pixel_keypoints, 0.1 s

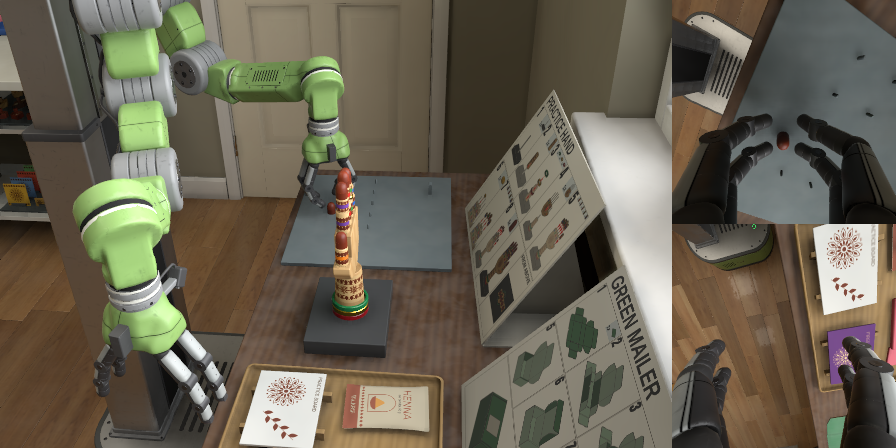R -221 209 885, 5 84 54, 94 14 -30, 126, tips 18 -74 147, 18 74 147, -18 74 147, -18 -74 147. L -16 -59 1471, 5 85 53, 94 -22 25, 26, tips 19 21 146, 18 -21 146, -18 -21 146, -18 21 146. Base. Camera 771, -5 -85 -53

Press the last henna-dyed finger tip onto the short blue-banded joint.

R306636500i500500500m500500500 L488386504500460503483466505t500497500i500503500m500503500r500497500
